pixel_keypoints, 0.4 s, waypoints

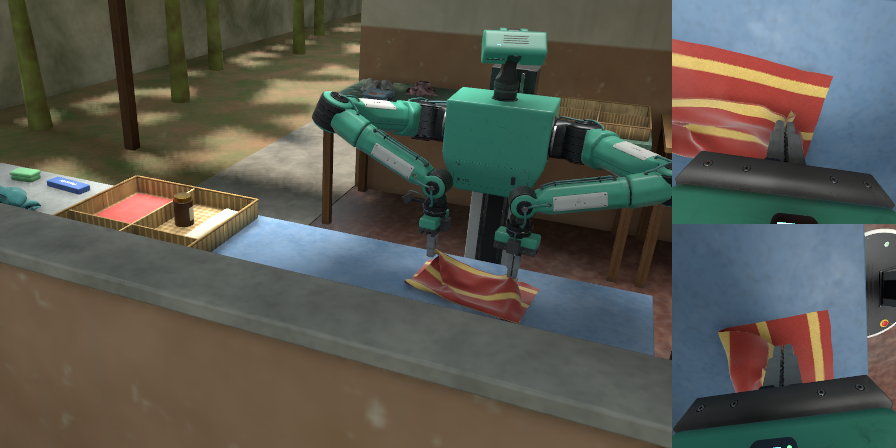R 273 80 1857, -2 91 41, 49 -35 80, 2. L 478 133 1756, -2 91 42, 87 22 -44, 3. Base. Camera 903, 2 -91 -41

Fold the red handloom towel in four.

R599486510594545508598539511 L681514510681575508670571510 B500500500
